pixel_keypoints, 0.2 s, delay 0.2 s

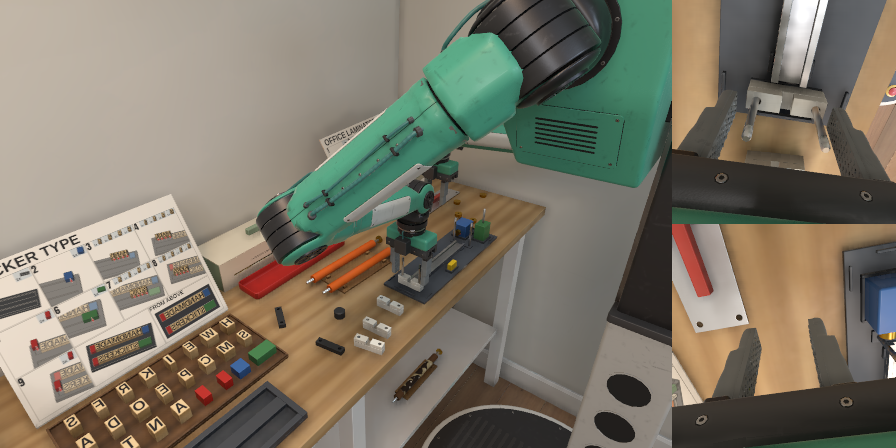R 295 -77 1337, 5 87 49, 74 30 -61, 39. L 178 119 1085, 5 87 49, 74 30 -61, 73. Base. Camera 694, -5 -87 -49

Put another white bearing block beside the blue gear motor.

R600403500589456500606464500 L570483459588562456550540465 B500500500
